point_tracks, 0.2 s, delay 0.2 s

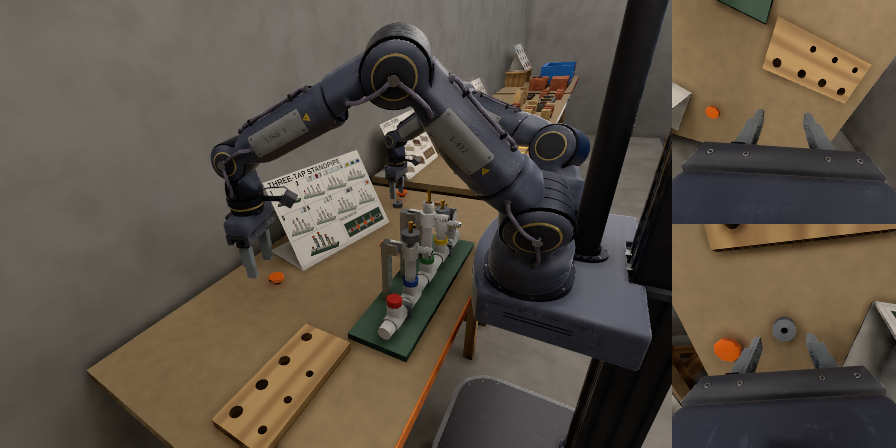R 251 -128 1464, 9 89 45, -55 42 -72, 64. L -157 80 733, 9 89 45, -28 46 -84, 56. Base. Camera 628, -9 -89 -45
0: (395.5, 163.9, 1.411)
1: (400.3, 188.4, 1.495)
2: (391.5, 195.7, 1.434)
10: (247.3, 209.2, 0.678)
11: (250.1, 272.5, 0.701)
12: (267.1, 252.1, 0.765)
base: (0.000, 0.000, 0.000)

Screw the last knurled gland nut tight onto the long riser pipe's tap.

0: (396.6, 173.4, 1.427)
1: (401.3, 197.1, 1.511)
2: (392.6, 204.7, 1.450)
10: (247.3, 209.2, 0.678)
11: (250.2, 272.5, 0.701)
12: (267.1, 252.0, 0.765)
